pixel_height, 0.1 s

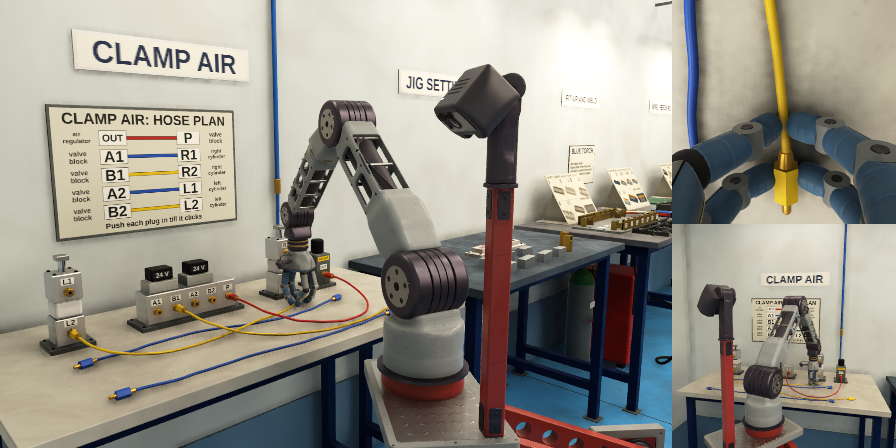R -110 458 1539, 0 100 2, -84 -1 55, 2, tips 18 -8 148, 18 9 147, -18 15 146, -18 -13 146. Base. Camera 474, 0 15 99, 100 1 0

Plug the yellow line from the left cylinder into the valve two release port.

R298293034500500500498t500536474i500453461m500455467r500545466 B500500500
